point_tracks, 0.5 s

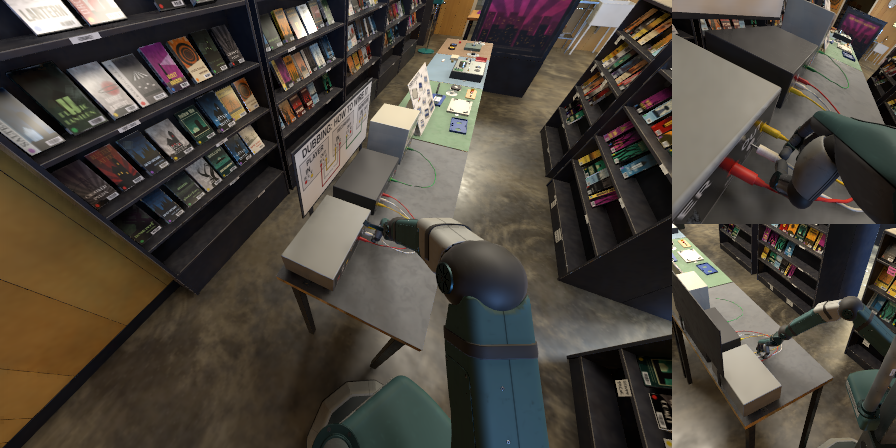R 150 52 881, -35 55 76, 45 -61 65, 0, tips 18 36 106, 19 51 108, 6 45 63. Base. Head 57 51. Camera 750, 0 -62 -78
0: (389.5, 219.1, 0.790)
1: (372.2, 237.9, 0.874)
2: (373.9, 234.6, 0.887)
3: (0.018, 0.036, 0.106)
4: (0.019, 0.051, 0.108)
5: (0.006, 0.045, 0.063)
base: (0.000, 0.000, 0.000)
head: (0.998, 0.899)

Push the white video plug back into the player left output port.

0: (388.7, 218.8, 0.790)
1: (371.4, 237.4, 0.875)
2: (373.1, 234.0, 0.888)
3: (0.018, 0.043, 0.103)
4: (0.020, 0.045, 0.105)
5: (0.006, 0.045, 0.064)
base: (0.000, 0.000, 0.001)
